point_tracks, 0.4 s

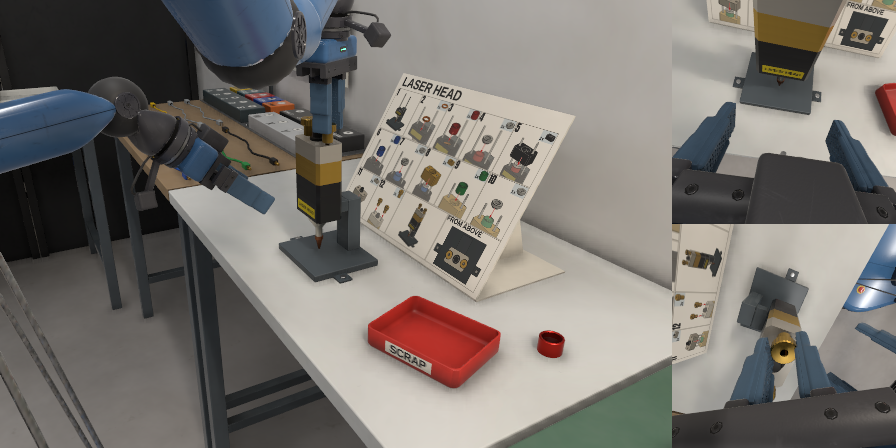R -12 -152 861, 0 92 40, -48 35 -80, 25. L -130 -50 864, 66 44 61, 49 36 -79, 94. Base. Camera 453, 0 -91 -40
0: (326.7, 38.0, 0.813)
1: (334.2, 118.6, 0.879)
2: (319.4, 124.8, 0.843)
10: (183.0, 148.7, 0.791)
11: (263.3, 202.4, 0.819)
12: (235.1, 178.9, 0.909)
base: (0.000, 0.000, 0.000)

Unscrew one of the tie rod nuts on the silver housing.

0: (325.8, 37.5, 0.812)
1: (321.4, 118.6, 0.875)
2: (331.5, 123.7, 0.846)
10: (182.8, 148.7, 0.792)
11: (263.1, 202.4, 0.819)
12: (234.9, 178.9, 0.910)
